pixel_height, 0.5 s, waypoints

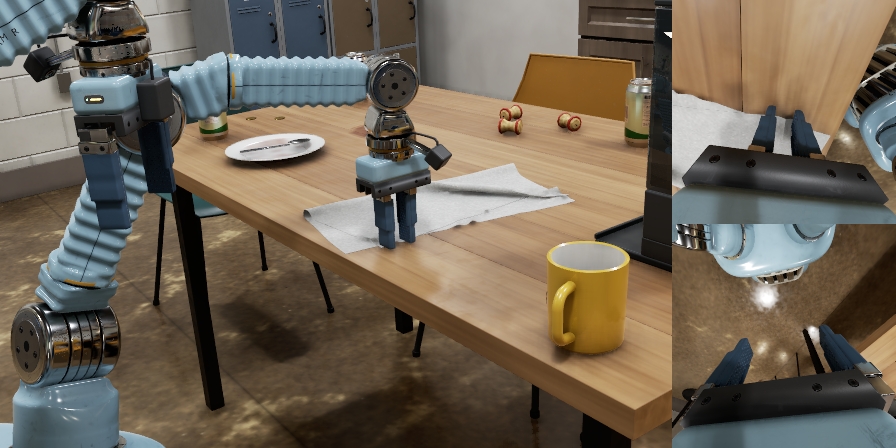R -213 232 742, 0 100 0, 21 0 98, 94. L 52 425 1075, 0 100 0, -86 0 -51, 25. Camera 439, -3 35 94, 100 8 0

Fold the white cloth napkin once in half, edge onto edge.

R138196207500500500500 L396236012500500500480
